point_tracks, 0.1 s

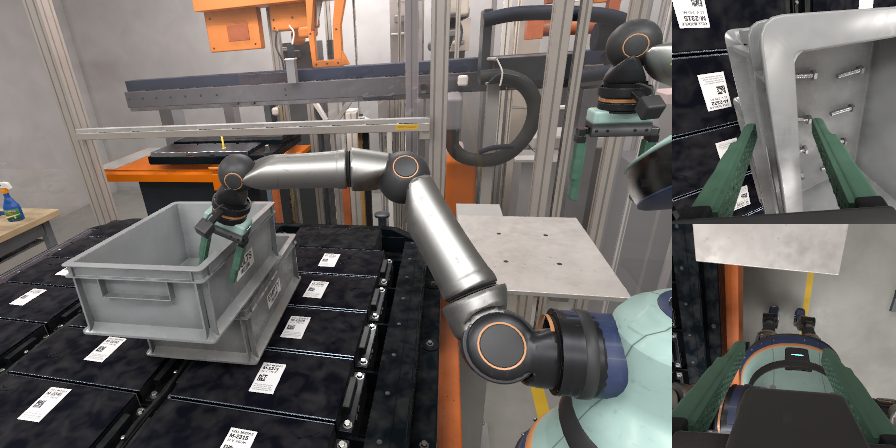R 449 -52 693, 7 91 40, 97 3 -25, 80. L -240 93 841, -30 79 53, -92 -38 5, 57. Camera 524, -7 -91 -40
0: (617.4, 119.1, 0.645)
1: (569.9, 191.4, 0.705)
2: (637.4, 192.1, 0.680)
10: (226.8, 221.7, 0.778)
11: (199.8, 261.4, 0.843)
12: (234.4, 276.1, 0.839)

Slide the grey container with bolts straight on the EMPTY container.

0: (617.5, 119.1, 0.644)
1: (570.0, 191.4, 0.705)
2: (637.5, 192.1, 0.680)
10: (226.9, 221.6, 0.778)
11: (208.8, 265.0, 0.842)
12: (225.5, 272.2, 0.840)
